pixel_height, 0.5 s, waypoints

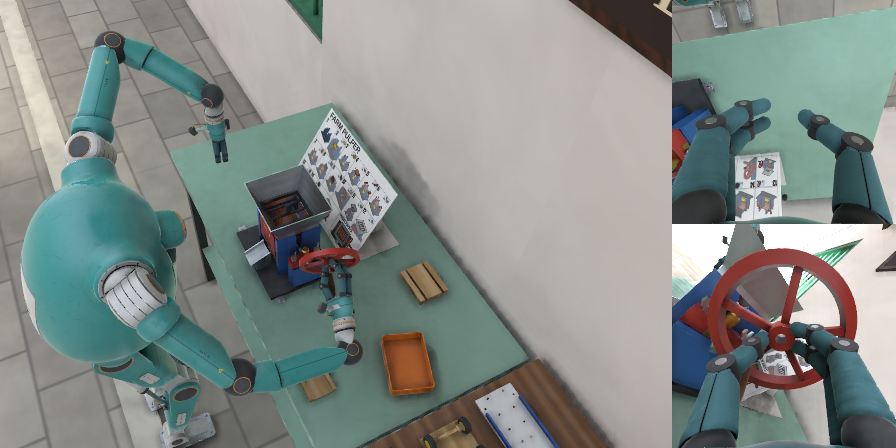R 42 1394 984, -22 -32 92, 64 -76 -12, 22, tips 0 -25 151, 12 15 149, -12 14 149. L -321 1407 1433, 0 100 0, -29 0 96, 30, tips 0 24 145, 12 -22 146, -12 -23 146. Base. Camera 1581, 3 77 63, 100 -4 0

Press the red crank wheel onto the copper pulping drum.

R333270190485485495485t500519495i500484493m500486495 L219153172500500500499i500501500m500500500 B500500500
